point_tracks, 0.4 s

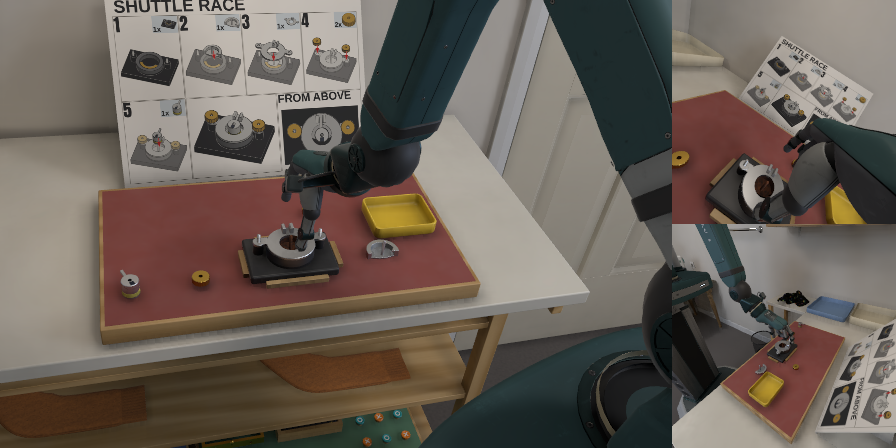R -56 -10 952, -32 71 62, -25 -70 67, 54, tips 15 0 124, 15 93 125, 7 44 74. Base. Camera 689, 9 -78 -62
0: (320.9, 146.6, 0.877)
1: (299.6, 234.6, 0.927)
2: (287.9, 197.1, 0.977)
3: (0.015, 0.000, 0.124)
4: (0.015, 0.093, 0.125)
5: (0.007, 0.044, 0.074)
base: (0.000, 0.000, 0.000)

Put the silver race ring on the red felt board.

0: (320.2, 157.5, 0.885)
1: (298.2, 244.2, 0.934)
2: (287.1, 206.7, 0.984)
4: (0.015, 0.094, 0.125)
